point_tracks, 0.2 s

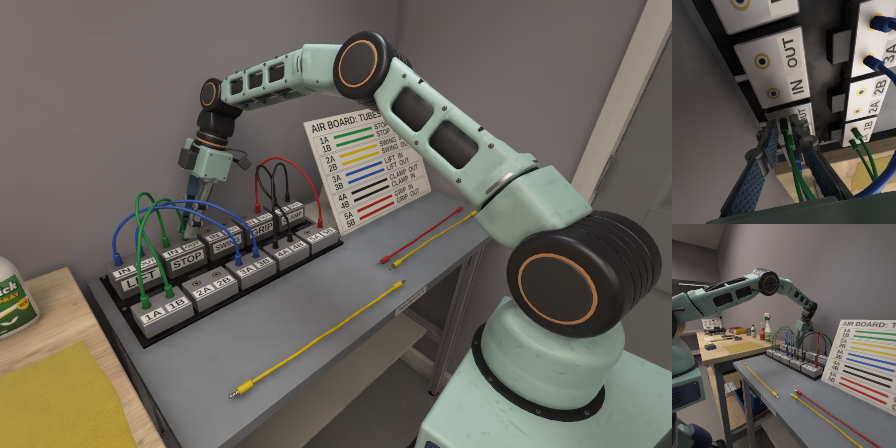R -322 5 791, -34 92 22, 70 40 -59, 20. Base. Camera 518, 4 -85 -52
0: (201.6, 173.4, 0.765)
1: (183.4, 221.7, 0.803)
2: (191.8, 229.1, 0.779)
base: (0.000, 0.000, 0.000)

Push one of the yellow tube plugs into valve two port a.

0: (208.1, 159.5, 0.758)
1: (190.4, 208.4, 0.800)
2: (198.1, 215.7, 0.775)
